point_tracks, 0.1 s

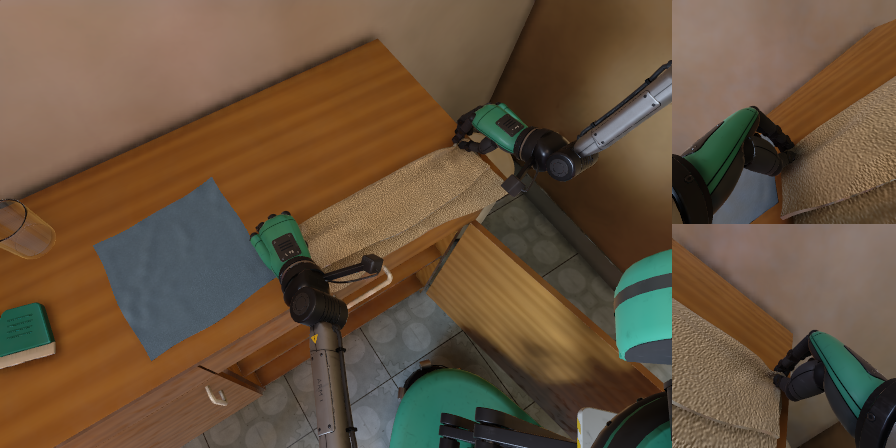R 247 -169 843, -31 6 95, -55 -83 -13, 0, tips 16 35 123, 21 49 125, 7 48 126, -13 46 121, -28 49 110. L -95 19 759, -22 2 98, 41 91 8, 0, tips 16 -34 124, 22 -49 125, 7 -49 127, -12 -47 122, -27 -49 110. Camera 1518, -1 -44 -90
0: (500.3, 120.6, 0.729)
1: (462.0, 142.1, 0.844)
2: (456.8, 133.5, 0.842)
3: (0.016, 0.035, 0.123)
4: (0.021, 0.049, 0.125)
5: (0.007, 0.048, 0.126)
6: (-0.013, 0.046, 0.121)
7: (-0.028, 0.049, 0.110)
10: (289.5, 234.2, 0.642)
11: (284.3, 238.6, 0.759)
12: (279.6, 228.4, 0.758)
13: (0.016, -0.034, 0.124)
14: (0.022, -0.049, 0.125)
15: (0.007, -0.049, 0.127)
16: (-0.012, -0.047, 0.122)
17: (-0.027, -0.049, 0.110)

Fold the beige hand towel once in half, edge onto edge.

0: (500.0, 121.2, 0.731)
1: (461.9, 142.8, 0.846)
2: (456.6, 134.0, 0.843)
3: (0.019, 0.065, 0.110)
4: (0.019, 0.030, 0.116)
5: (0.005, 0.039, 0.120)
10: (290.0, 234.9, 0.643)
11: (284.7, 239.2, 0.761)
12: (279.9, 229.1, 0.760)
13: (0.019, -0.067, 0.109)
14: (0.019, -0.031, 0.116)
15: (0.005, -0.038, 0.121)
